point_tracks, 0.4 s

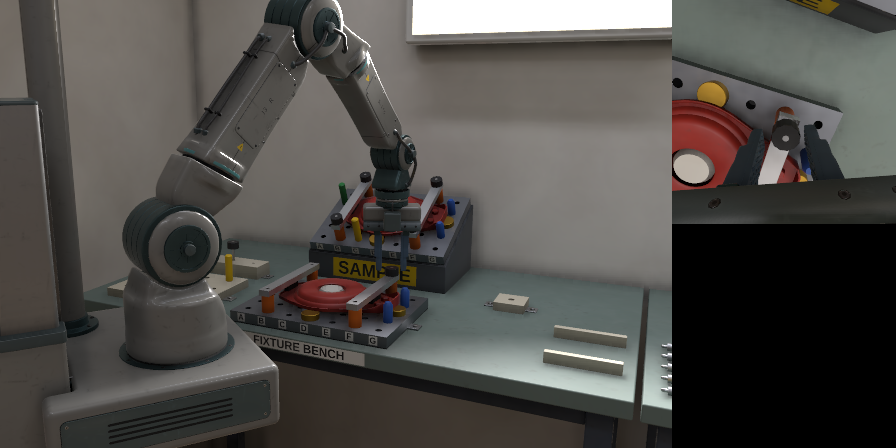R 110 80 1330, 0 97 23, 100 1 -5, 38. Base. Camera 455, 0 -98 -22
0: (390.9, 204.1, 1.303)
1: (375.6, 262.8, 1.332)
2: (404.5, 263.1, 1.329)
base: (0.000, 0.000, 0.000)

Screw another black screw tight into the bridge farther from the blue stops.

0: (376.2, 190.4, 1.317)
1: (360.6, 249.7, 1.338)
2: (390.2, 248.2, 1.349)
